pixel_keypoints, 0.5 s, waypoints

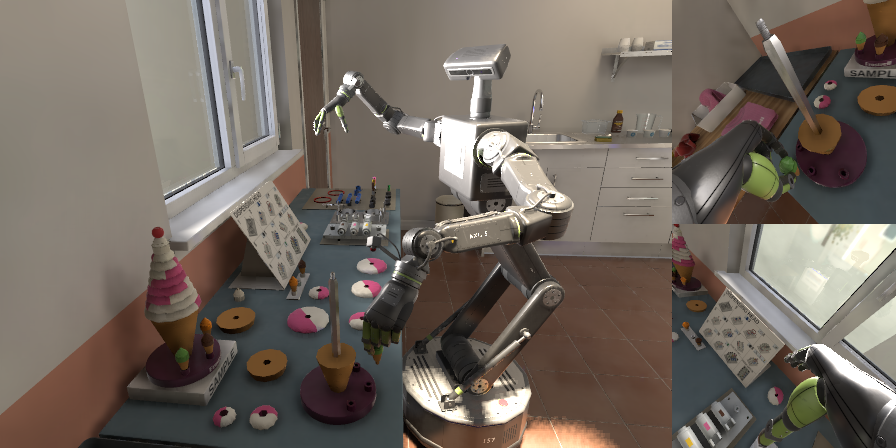R -14 -375 1593, 7 98 17, -98 10 -19, 96, tips 15 -12 123, 21 106 124, 4 106 125, -13 107 122, -28 104 102. L 82 243 801, -6 90 43, 63 -30 71, 11, tips 14 -30 124, 15 -66 125, 7 -45 63, -10 -43 56, -22 -41 51. Base. Camera 648, -4 -94 -35

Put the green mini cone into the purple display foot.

R493314500509359500481361500t500500500i500500500m500500500r500500500l500500500 L528654438525724437518733446t502490497i501509497m500500500r500501500l501500500 B500500500
